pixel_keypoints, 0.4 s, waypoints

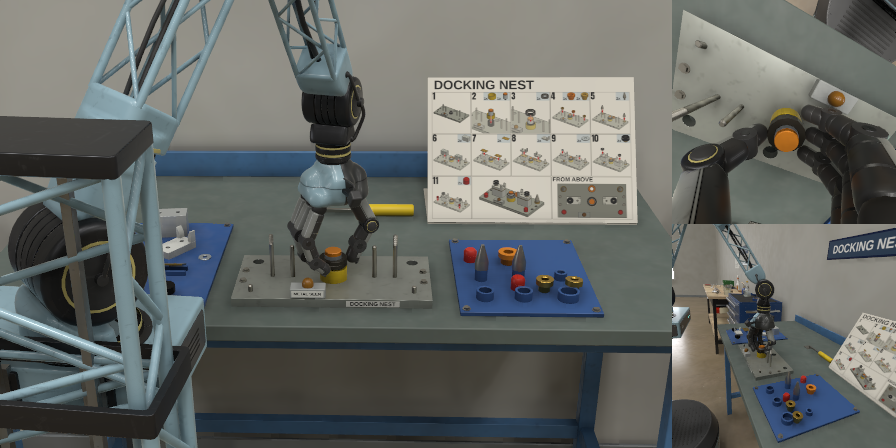R -2 52 1620, 1 92 40, -94 14 -30, 47, tips 0 -33 176, 30 29 178, 0 38 178, -30 30 177. Base. Camera 750, -1 -92 -40

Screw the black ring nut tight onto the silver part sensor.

R497449499510549485486541511t500522493i500491497m500486497r500492497 B501500500
